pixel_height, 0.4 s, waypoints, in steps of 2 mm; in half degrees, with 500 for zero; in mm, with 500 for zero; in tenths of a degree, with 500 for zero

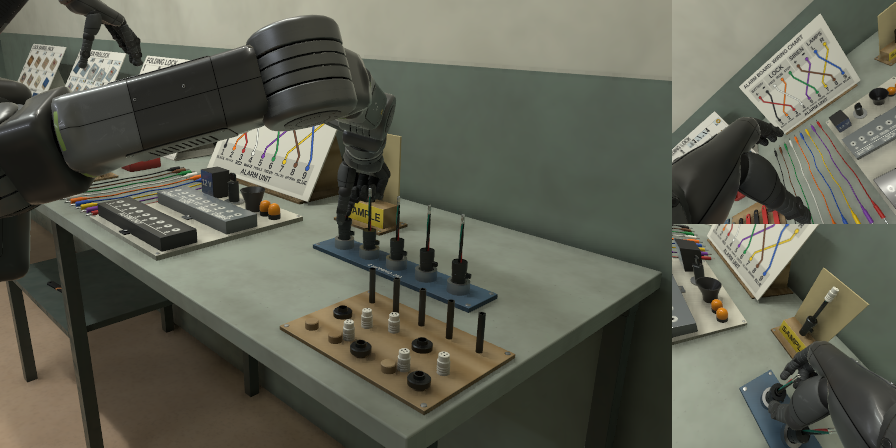R 16 326 1019, -23 97 3, 27 3 96, 19, tips 15 23 125, 15 71 125, 6 44 74, -10 40 66, -21 39 59. L -467 93 1321, 0 100 0, -74 0 -68, 96, tips 15 12 123, 21 -106 124, 4 -106 125, -13 -107 122, -28 -104 102. Base. Camera 1197, 0 32 95, 100 0 0

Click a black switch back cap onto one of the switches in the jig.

R344211436500500500490t500509500i500492500m500500499r500500499l500500499 L110060552 B500500500
